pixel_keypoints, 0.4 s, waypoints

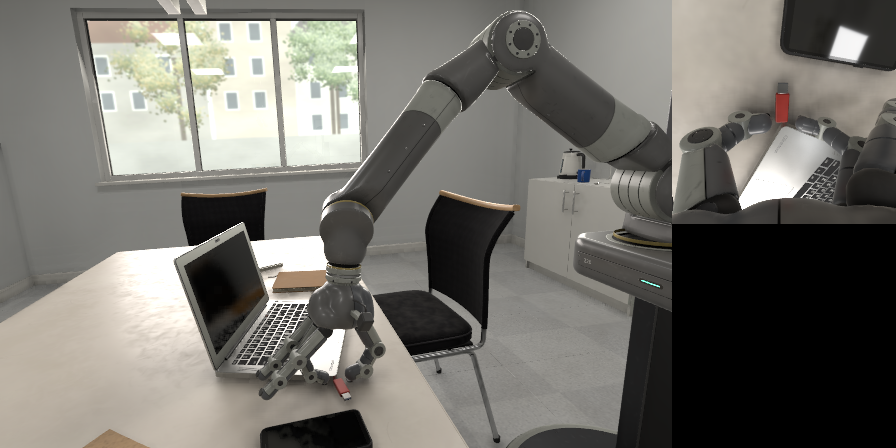R 1 271 624, -6 99 9, -94 -3 -33, 29, tips 0 -27 158, 30 125 157, 0 25 160, -30 122 159. Camera 1120, -5 -98 -20

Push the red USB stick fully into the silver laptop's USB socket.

R504633501514731503486736500t500500500i500500500m500500500r500503497
